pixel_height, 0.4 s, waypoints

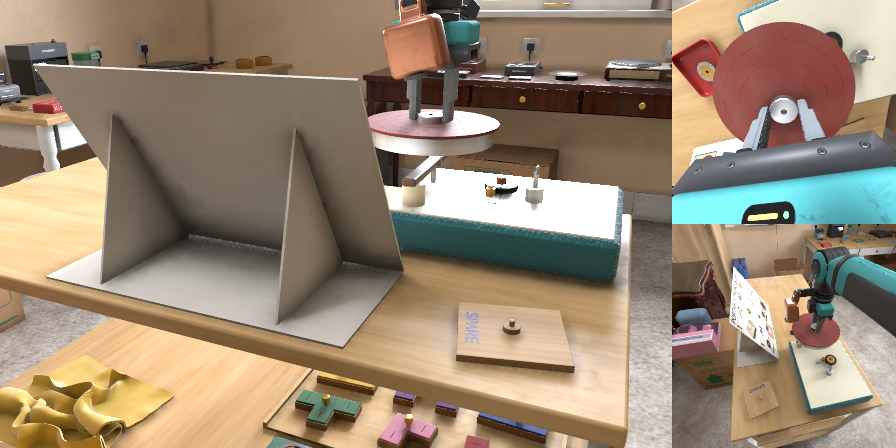R 131 160 853, 0 100 0, 88 0 -47, 38. Camera 341, -1 36 93, 100 2 0

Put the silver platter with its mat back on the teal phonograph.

R535124170500500500464
